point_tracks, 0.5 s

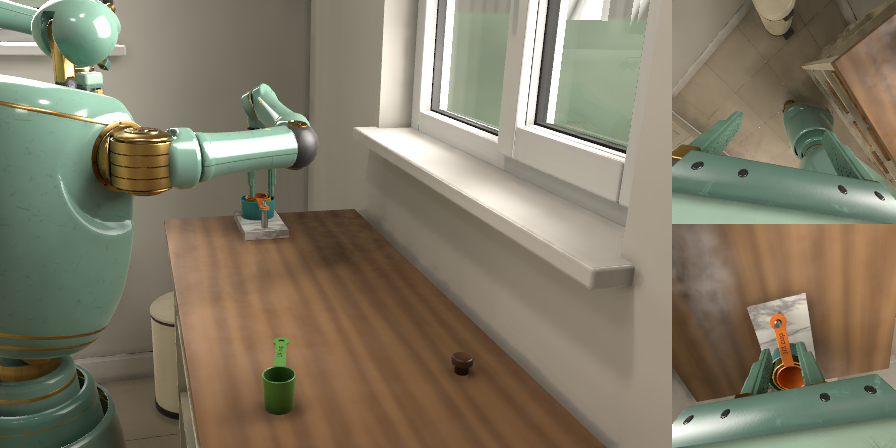R -178 -78 1677, -3 95 30, -96 6 -27, 34. L -606 -245 1690, -3 95 30, 80 20 -57, 110. Base. Camera 541, 3 -95 -30
0: (260.4, 140.7, 1.642)
1: (271.9, 189.8, 1.685)
2: (249.4, 190.9, 1.670)
10: (79.3, 70.5, 1.653)
11: (99.7, 124.6, 1.652)
12: (67.8, 118.0, 1.727)
base: (0.000, 0.000, 0.000)

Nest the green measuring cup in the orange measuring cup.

0: (260.8, 136.5, 1.638)
1: (272.3, 185.8, 1.682)
2: (249.7, 186.8, 1.667)
10: (79.3, 70.5, 1.653)
11: (99.7, 124.6, 1.653)
12: (67.9, 118.0, 1.727)
